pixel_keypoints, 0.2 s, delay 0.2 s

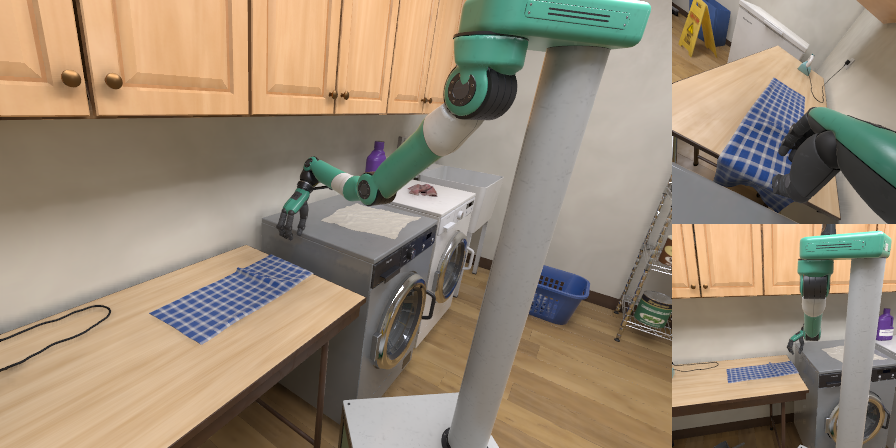R -160 35 1374, -8 93 35, -61 23 -76, 35, tips 22 30 153, 30 85 155, 6 86 155. Camera 1393, 8 -93 -35

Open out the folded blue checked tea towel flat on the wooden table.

R454471481459513485446519478t500492500i500508500m500508500
